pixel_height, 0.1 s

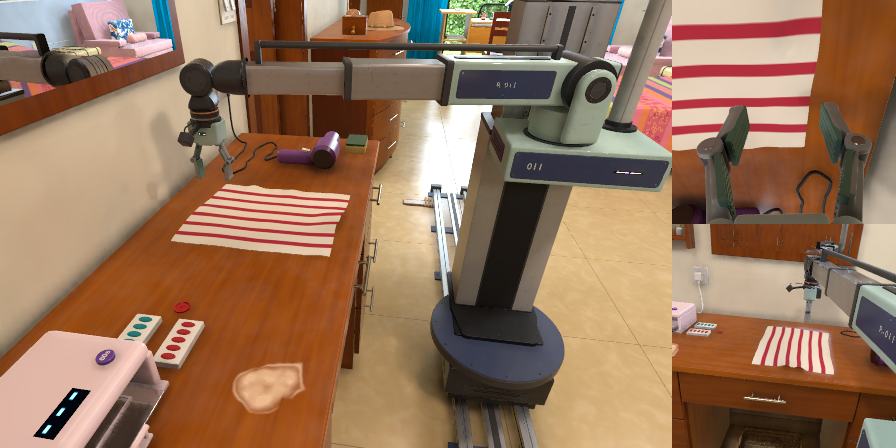R -295 422 931, 0 100 0, -98 0 19, 62. Base. Camera 505, 0 52 86, 100 -1 0

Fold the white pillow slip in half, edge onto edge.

R213172084500496500500 B500500500
